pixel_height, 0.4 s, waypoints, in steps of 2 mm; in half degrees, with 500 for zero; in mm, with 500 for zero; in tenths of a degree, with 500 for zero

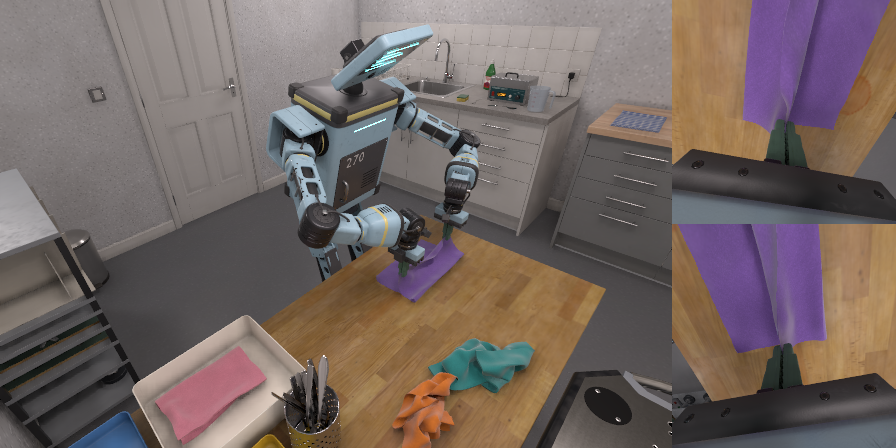R 192 819 954, -4 100 4, 72 6 -69, 2. L 389 816 1153, -4 100 4, -71 -6 70, 2. Base. Camera 1651, -2 54 84, 100 4 0

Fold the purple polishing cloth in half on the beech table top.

R392274397500500500498 L436239399500500500498 B500500500
